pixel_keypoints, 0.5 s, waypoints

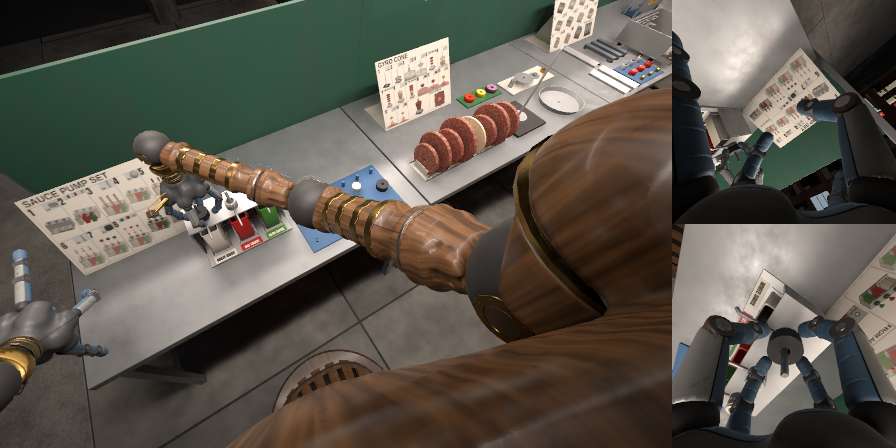R -438 -36 935, 0 51 86, -33 -81 48, 62, tips 0 -41 179, 41 0 179, 0 40 179, -41 -1 179. L -640 190 689, -38 -22 90, -86 43 -26, 57, tips 0 39 179, 146 0 158, 0 -38 179, -145 0 158. Base. Camera 1772, 0 -52 -86

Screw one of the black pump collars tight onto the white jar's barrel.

R347447499377486514352477484t500500499i500500500m500500500r500500500 L206659500213630499252604501t500500500i500500500m500500500r499500500
